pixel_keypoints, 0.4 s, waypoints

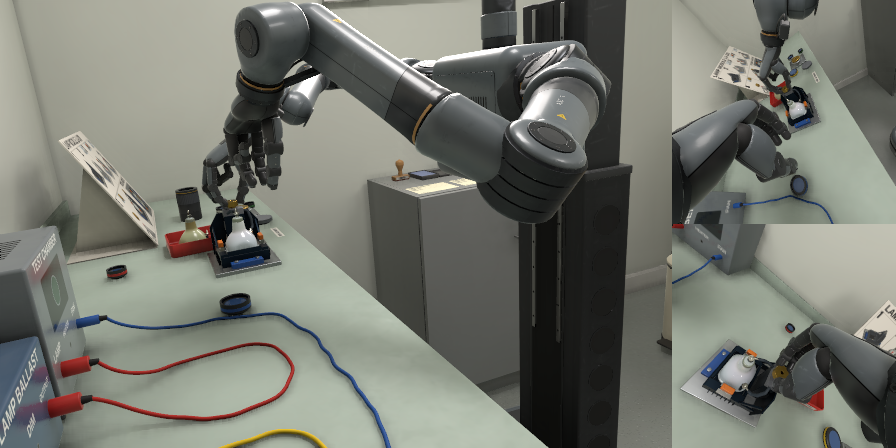R -209 -51 1029, 11 96 26, -94 19 -29, 16, tips 16 31 123, 25 64 125, 6 63 123, -14 42 56. L -109 -71 785, 10 96 26, 57 16 -81, 31, tips 16 -23 124, 26 -70 125, 6 -71 125, -13 -41 66. Base. Camera 322, -10 -96 -26

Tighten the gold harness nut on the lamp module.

R384372500398461488390461511t503520493i499489497m500493497r500500500 L417311499436433500420428500t500500500i500500500m500500500r500500500 B500500500
